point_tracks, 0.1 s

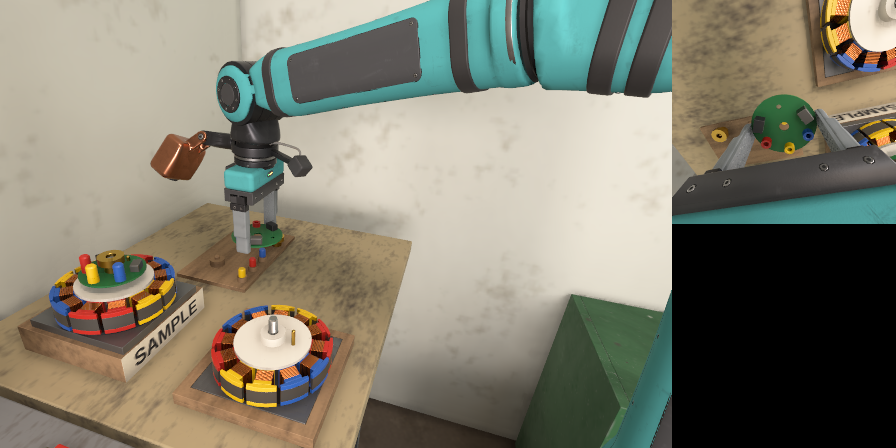R -131 15 650, -6 91 42, -30 39 -87, 83. Base. Camera 408, 6 -91 -42
0: (254.7, 162.2, 0.600)
1: (270.3, 220.3, 0.695)
2: (241.0, 245.5, 0.605)
base: (0.000, 0.000, 0.000)

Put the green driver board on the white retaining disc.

0: (260.9, 167.8, 0.542)
1: (275.7, 232.0, 0.632)
2: (247.3, 258.4, 0.551)
